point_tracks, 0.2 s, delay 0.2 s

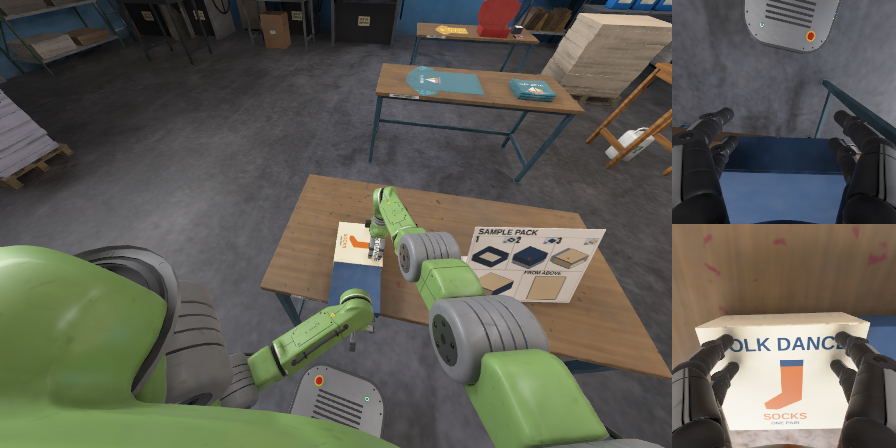R 160 76 918, -1 61 79, -13 78 -61, 113, tips 18 -64 146, 18 65 147, -18 65 147, -18 -64 147. L 57 340 772, 3 52 86, -99 -10 9, 112, tips 18 64 146, 18 -64 146, -18 -64 146, -18 64 147. Base. Camera 852, 0 -61 -79
0: (378.7, 223.8, 0.823)
1: (374.4, 228.7, 0.958)
2: (373.7, 255.8, 0.878)
3: (0.018, -0.064, 0.146)
4: (0.018, 0.065, 0.147)
5: (-0.018, 0.065, 0.147)
6: (-0.018, -0.064, 0.147)
10: (352.9, 315.9, 0.670)
11: (332.6, 318.9, 0.778)
12: (370.8, 324.2, 0.766)
13: (0.018, 0.064, 0.146)
14: (0.018, -0.064, 0.146)
15: (-0.018, -0.064, 0.146)
16: (-0.018, 0.064, 0.147)
base: (0.000, 0.000, 0.000)

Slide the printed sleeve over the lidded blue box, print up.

0: (378.7, 225.1, 0.827)
1: (374.4, 231.2, 0.957)
2: (373.8, 255.3, 0.886)
3: (0.018, -0.064, 0.147)
4: (0.018, 0.061, 0.146)
5: (-0.018, 0.062, 0.147)
6: (-0.018, -0.063, 0.147)
10: (353.6, 312.4, 0.676)
11: (333.1, 315.6, 0.785)
12: (370.8, 320.8, 0.774)
13: (0.019, 0.063, 0.146)
